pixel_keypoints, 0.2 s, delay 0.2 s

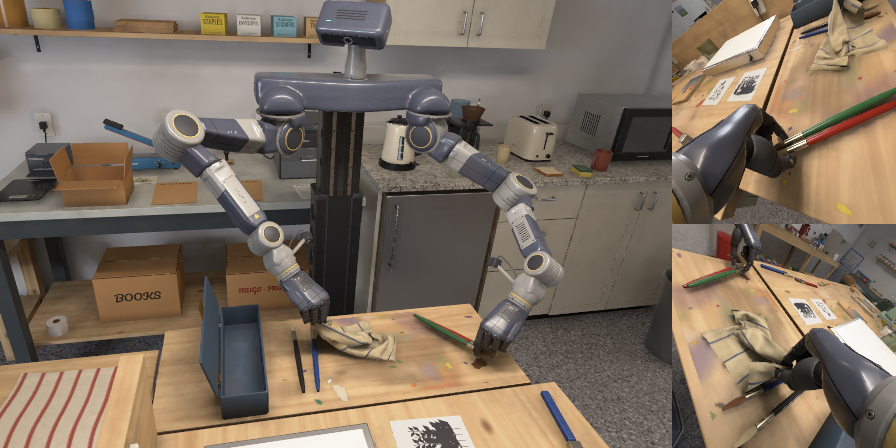R -41 234 1124, 12 88 46, 76 22 -62, 0, tips 15 42 124, 16 56 127, 7 45 63, -10 42 56, -22 42 51. L 351 298 1136, -18 83 52, 71 -25 65, 13, tips 15 -27 124, 15 -65 125, 7 -45 62, -10 -43 56, -22 -42 51. Base. Camera 777, 5 -90 -44

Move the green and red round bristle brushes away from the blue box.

R474584500478642502486648498t501512496i503482494m500500501r500500500l500500500 L658635487645689484638691495t500488497i502512497m500500500r500500500l500500500 B500500500
